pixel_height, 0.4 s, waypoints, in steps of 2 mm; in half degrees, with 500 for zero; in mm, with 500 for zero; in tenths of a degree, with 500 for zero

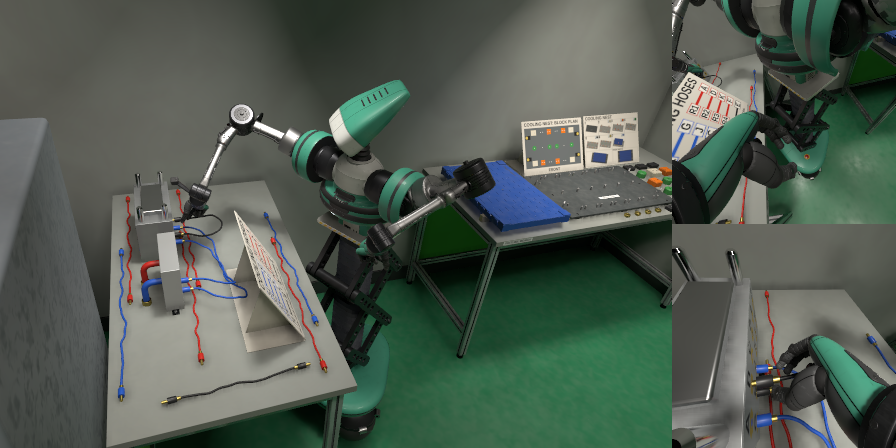R -504 1115 1624, -48 88 -5, 13 13 98, 24, tips 15 27 124, 24 66 126, 6 66 125, -10 41 62, -22 40 56. L 212 951 1207, 38 92 13, 50 -9 -86, 29, tips 15 -25 124, 24 -69 125, 7 -68 125, -10 -40 66, -21 -39 60. Base. Camera 2093, 4 56 83, 100 -8 0

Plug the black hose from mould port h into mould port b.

R185217489499503501501t500500500i500500500m500500500r500500503l500500502 L380262571500500500501t500500500i500500500m500499500r500500500l500499499 B500500500
